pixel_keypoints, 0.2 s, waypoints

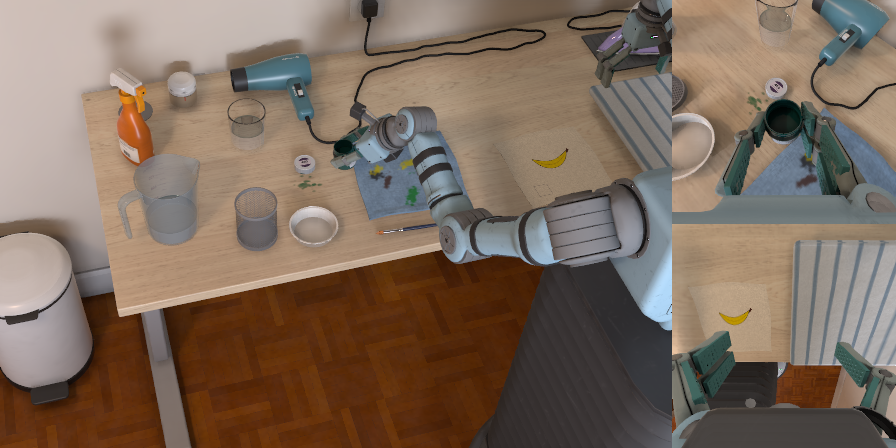R 603 -303 1890, -4 65 76, 96 -19 21, 120. L 20 -144 1870, -54 17 82, 52 -71 48, 42. Camera 1415, 4 -65 -76

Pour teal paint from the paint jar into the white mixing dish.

R809208500761286500822271500 L536380484509392484499422487
